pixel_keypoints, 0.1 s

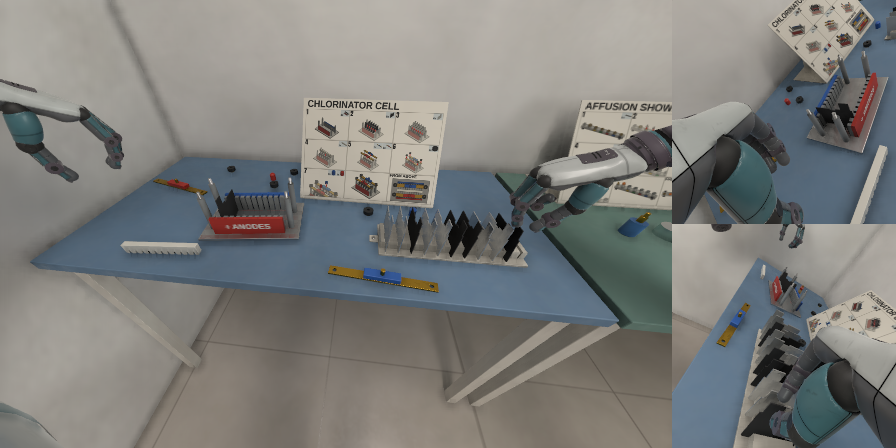R 400 -5 465, -11 73 68, -93 -32 19, 4, tips 21 40 153, 24 75 155, 9 54 93. L -507 -121 463, 0 76 65, -60 52 -61, 50, tips 22 -23 153, 30 -93 154, 6 -93 154. Camera 415, 0 -76 -65

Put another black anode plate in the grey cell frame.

R735423511t500500500i500500500 L206315501232422496278402504t500500500i500501500m500500500
